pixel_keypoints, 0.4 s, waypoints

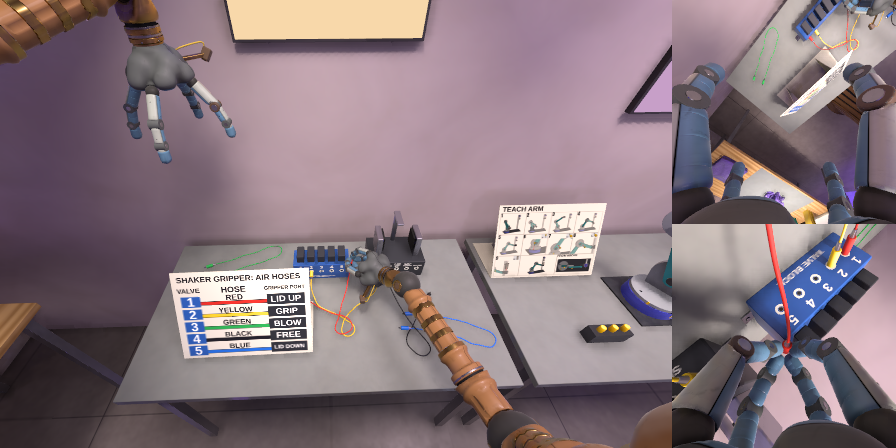R 70 142 1092, -51 -15 85, -15 -95 -26, 7, tips 0 -14 178, 17 6 178, 0 13 176, -12 0 176. L -361 -219 668, 0 72 69, 100 -2 3, 195, tips 0 110 179, 110 0 179, 0 -110 179, -110 0 179. Base. Camera 965, 0 -72 -70

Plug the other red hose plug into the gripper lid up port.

R535567501516557499515551502t500501499i496493498m499500500r501501499 L326279500 B500500500
